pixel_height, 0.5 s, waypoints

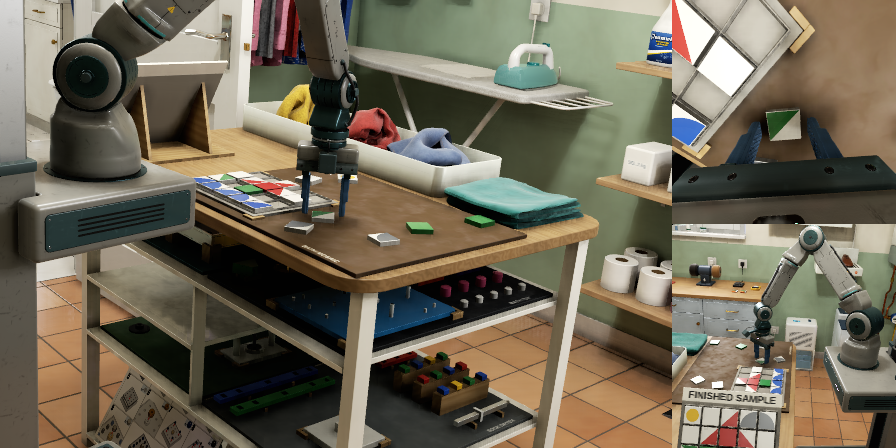R 18 491 1662, 0 100 0, 100 0 -1, 57. Base. Camera 523, 3 30 95, 100 -8 0

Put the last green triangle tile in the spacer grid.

R322209026500500500500 B500500500
